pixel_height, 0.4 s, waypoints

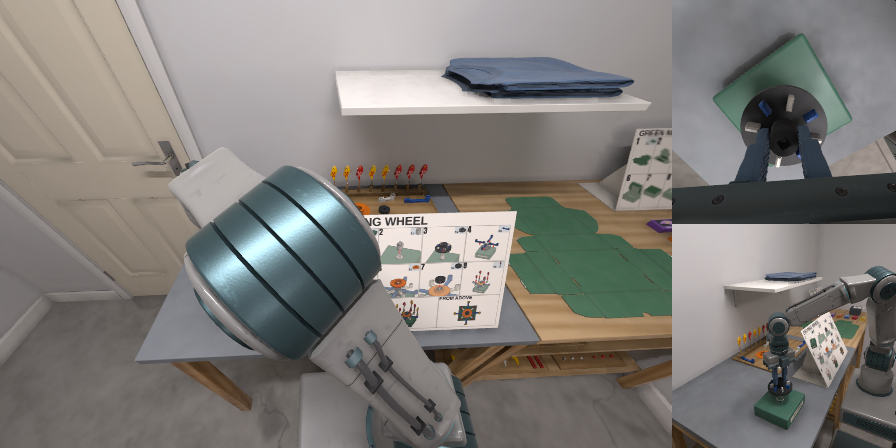R -233 471 363, 0 100 0, 90 0 -44, 27. Base. Camera 616, 0 69 72, 100 0 0

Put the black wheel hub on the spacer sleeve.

R242264125500500500491 B500500500
